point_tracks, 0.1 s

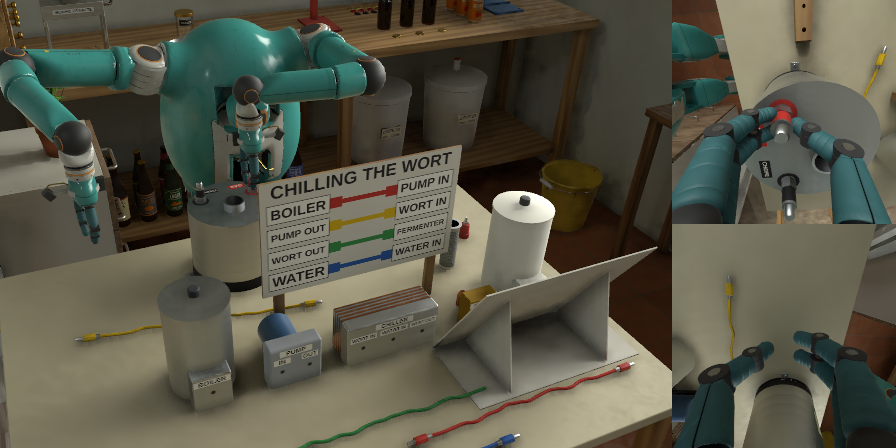R -546 19 1597, -2 84 55, -49 -49 72, 21, tips 0 -20 146, 12 19 147, -12 18 146. L -206 -107 1752, -3 84 55, 29 53 -80, 13, tips 0 15 145, 12 -16 147, -12 -14 147. Base. Camera 1877, 2 -84 -55
0: (81.8, 185.1, 1.531)
1: (93.4, 236.0, 1.582)
2: (89.0, 226.9, 1.612)
3: (0.000, -0.020, 0.146)
4: (0.012, 0.019, 0.147)
5: (-0.012, 0.018, 0.146)
10: (249.2, 135.2, 1.686)
11: (252.3, 182.6, 1.739)
12: (249.7, 176.1, 1.765)
13: (0.000, 0.015, 0.145)
14: (0.012, -0.016, 0.147)
15: (-0.012, -0.014, 0.147)
base: (0.000, 0.000, 0.000)

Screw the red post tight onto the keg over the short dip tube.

0: (81.9, 185.3, 1.531)
1: (93.4, 236.2, 1.582)
2: (89.0, 227.1, 1.612)
3: (0.000, -0.020, 0.145)
10: (248.8, 135.4, 1.685)
11: (249.5, 181.5, 1.743)
12: (251.8, 177.5, 1.760)
13: (0.000, 0.003, 0.140)
14: (0.012, -0.005, 0.144)
15: (-0.012, -0.002, 0.143)
